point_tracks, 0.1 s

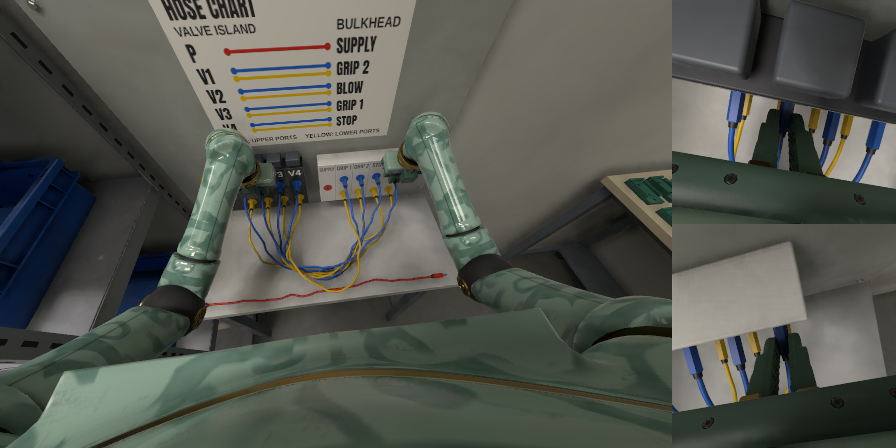R 168 -131 643, -5 19 98, 99 -10 7, 11. L -204 -90 617, -5 18 98, 99 -10 7, 11. Base. Camera 635, 0 -54 -84
0: (409.2, 157.6, 0.525)
1: (388.4, 177.9, 0.642)
2: (399.0, 177.0, 0.644)
10: (245.9, 172.7, 0.500)
11: (266.6, 189.7, 0.618)
12: (255.1, 190.7, 0.616)
base: (0.000, 0.000, 0.000)

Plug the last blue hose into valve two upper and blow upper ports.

0: (409.2, 157.6, 0.526)
1: (385.8, 178.2, 0.642)
2: (401.4, 176.7, 0.645)
10: (245.9, 173.0, 0.500)
11: (269.3, 189.7, 0.619)
12: (252.4, 191.2, 0.616)
